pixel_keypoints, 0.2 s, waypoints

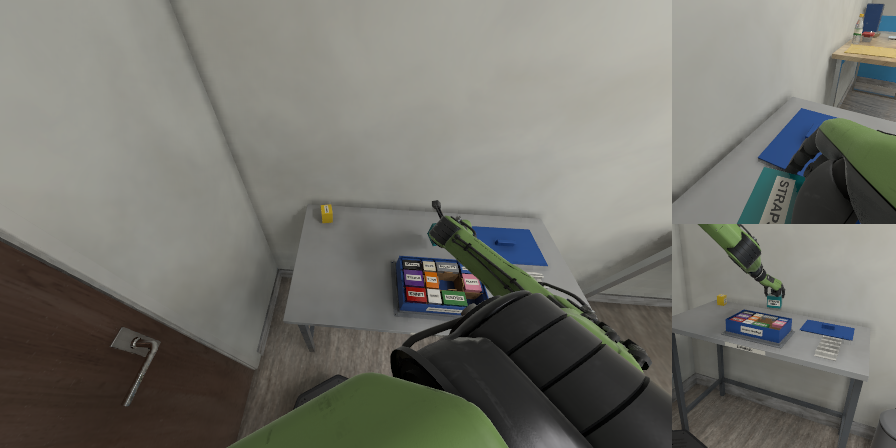R 378 19 829, -6 12 99, 99 -10 7, 47, tips 15 3 124, 15 88 125, 7 44 67, -10 41 60. Base. Head -25 52. Camera 826, 0 -61 -79

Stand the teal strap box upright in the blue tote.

R635527445606529455622528451t501505500i500494500m500500500r500500500 B500500500
